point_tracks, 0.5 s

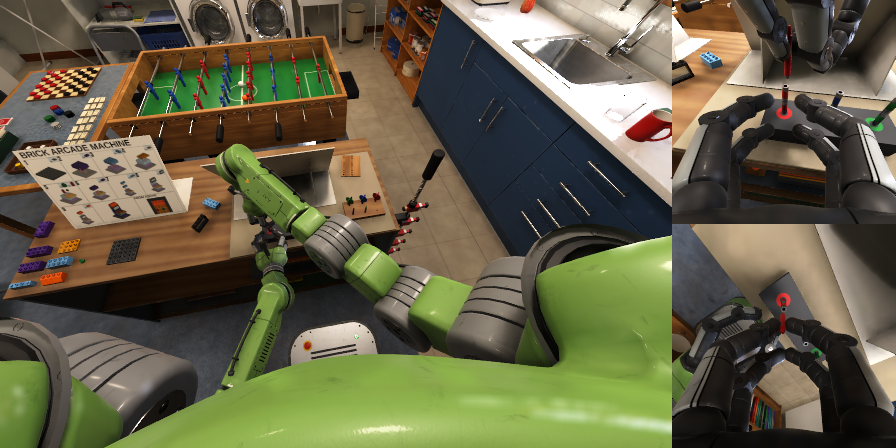R -226 -15 746, 1 49 87, 35 -82 46, 2, tips 18 -10 146, 18 9 146, -18 7 146, -18 -5 146. L -233 44 783, -30 -61 74, 95 -27 16, 20, tips 18 18 146, 18 -18 146, -18 -18 146, -18 18 147. Base. Camera 1544, 0 -49 -87
0: (255.3, 197.1, 0.641)
1: (265.4, 221.2, 0.741)
2: (268.6, 215.7, 0.751)
3: (0.018, -0.010, 0.146)
4: (0.018, 0.009, 0.146)
5: (-0.018, 0.007, 0.146)
6: (-0.018, -0.005, 0.146)
10: (271.2, 260.7, 0.695)
11: (273.9, 234.0, 0.786)
12: (262.5, 237.2, 0.780)
13: (0.018, 0.018, 0.146)
14: (0.018, -0.018, 0.146)
15: (-0.018, -0.018, 0.146)
16: (-0.018, 0.018, 0.147)
base: (0.000, 0.000, 0.000)

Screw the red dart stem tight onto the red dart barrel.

0: (255.7, 198.6, 0.647)
1: (265.4, 221.9, 0.747)
2: (268.2, 217.1, 0.756)
3: (0.018, -0.005, 0.145)
4: (0.018, 0.001, 0.144)
5: (-0.018, 0.001, 0.143)
6: (-0.018, 0.002, 0.143)
10: (271.4, 260.6, 0.695)
11: (274.0, 233.9, 0.786)
12: (262.7, 237.1, 0.780)
14: (0.018, -0.019, 0.146)
15: (-0.018, -0.017, 0.146)
